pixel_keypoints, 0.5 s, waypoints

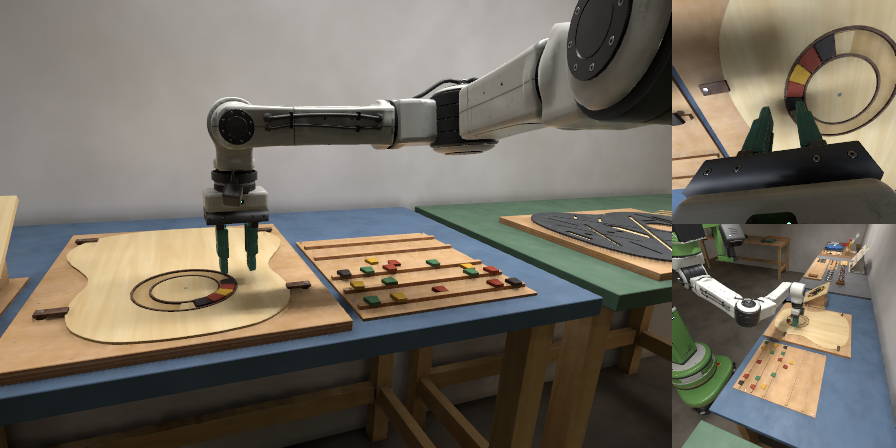R -162 64 697, -3 96 27, -93 7 -36, 34. Base. Camera 295, 4 -96 -27

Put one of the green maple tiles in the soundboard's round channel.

R514438537525539537497545535 B500500500
